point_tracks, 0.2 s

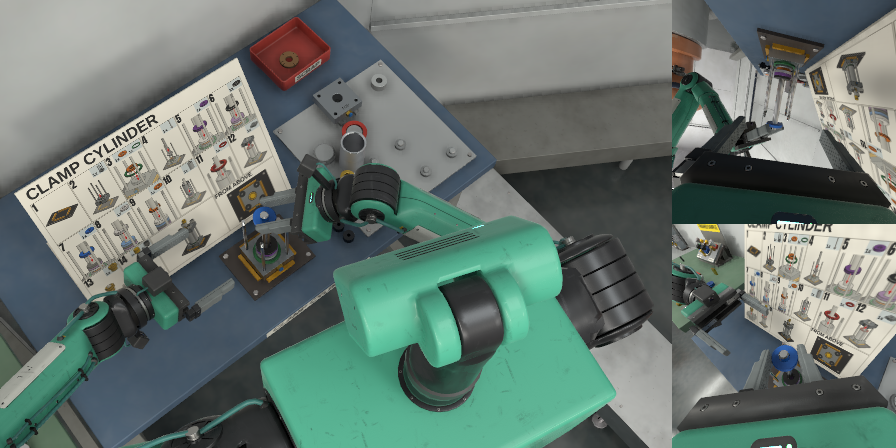R -114 -15 1398, -83 15 53, 10 -90 42, 38. L -218 61 1397, 72 -50 49, -67 -68 29, 110. Base. Camera 1436, 4 -42 -91
0: (326.0, 202.0, 1.334)
1: (263.3, 230.0, 1.386)
2: (268.2, 198.4, 1.410)
10: (142.8, 299.3, 1.338)
11: (178.6, 233.0, 1.416)
12: (228.0, 287.4, 1.378)
base: (0.000, 0.000, 0.000)

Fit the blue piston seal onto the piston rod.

0: (325.9, 203.7, 1.339)
1: (263.7, 230.2, 1.392)
2: (268.1, 201.3, 1.415)
10: (142.7, 299.3, 1.338)
11: (178.6, 233.0, 1.416)
12: (227.9, 287.5, 1.378)
